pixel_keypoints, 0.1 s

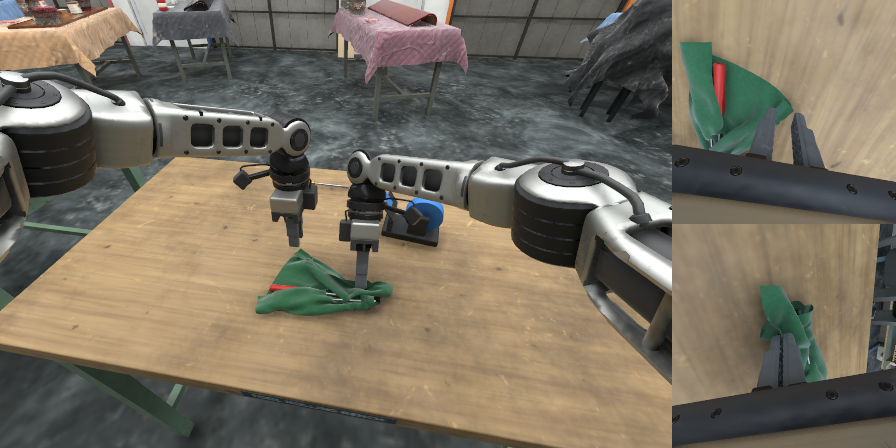R 47 107 536, -5 98 19, -8 19 -98, 2. L -81 25 578, -1 81 59, 13 -58 80, 19. Base. Camera 1317, 0 -73 -68

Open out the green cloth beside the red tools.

R528490500524580495524585505 L447436481454510477449527474 B500500500
